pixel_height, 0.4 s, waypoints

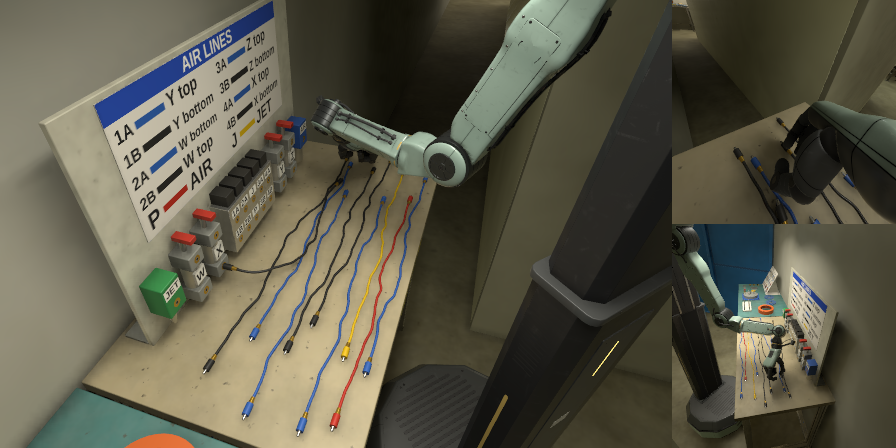R 60 690 1104, -15 90 41, 96 3 28, 10, tips 22 35 129, 23 77 131, 7 52 89, -13 48 80. Base. Camera 762, 0 66 76, 100 0 0

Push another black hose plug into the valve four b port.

R355163045500500500501t500500500i500500500m500500500r500500501 B500500500
